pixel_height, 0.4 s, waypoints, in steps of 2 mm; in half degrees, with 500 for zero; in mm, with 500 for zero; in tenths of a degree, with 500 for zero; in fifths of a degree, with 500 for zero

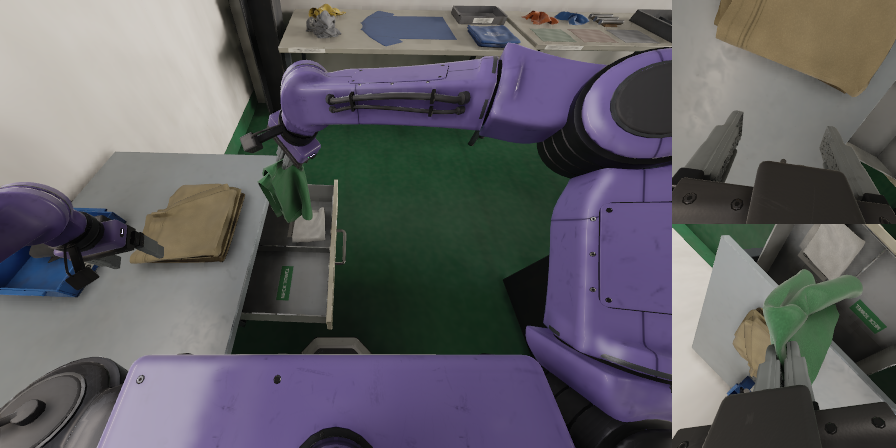R -116 355 401, -37 87 34, 63 50 -59, 8. L -453 469 213, -5 99 13, 96 1 29, 80. Base. Head 0 57. Camera 1453, 0 84 54, 100 0 0

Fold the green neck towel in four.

R284159549500498499497 L136256492500500500501 B500500637
